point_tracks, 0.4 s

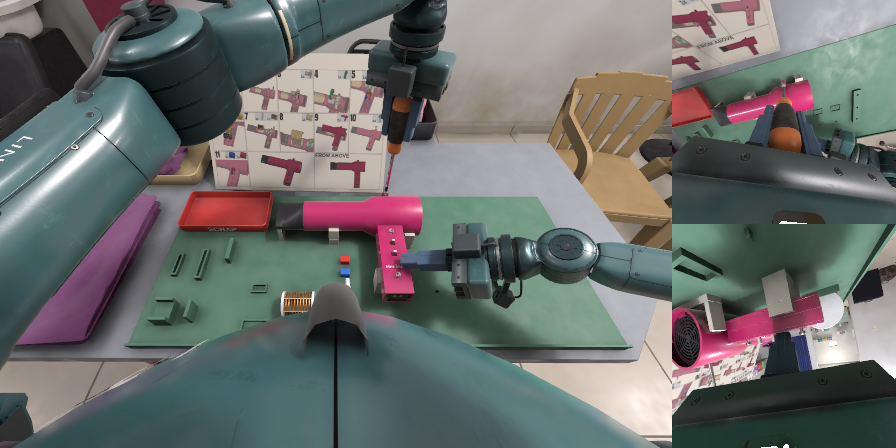R 124 63 481, -86 10 51, -27 76 -60, 0. L 104 -159 477, 0 62 78, 88 37 -30, 29. Base. Head 0 52. Camera 510, 0 -62 -78
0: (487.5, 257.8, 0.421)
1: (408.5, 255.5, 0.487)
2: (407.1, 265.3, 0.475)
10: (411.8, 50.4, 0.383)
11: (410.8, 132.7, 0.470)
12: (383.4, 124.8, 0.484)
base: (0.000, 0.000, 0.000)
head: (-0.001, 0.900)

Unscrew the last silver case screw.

0: (487.2, 258.6, 0.422)
1: (408.7, 256.6, 0.490)
2: (407.4, 266.4, 0.478)
10: (410.7, 55.1, 0.389)
11: (401.8, 131.3, 0.483)
12: (390.2, 131.6, 0.482)
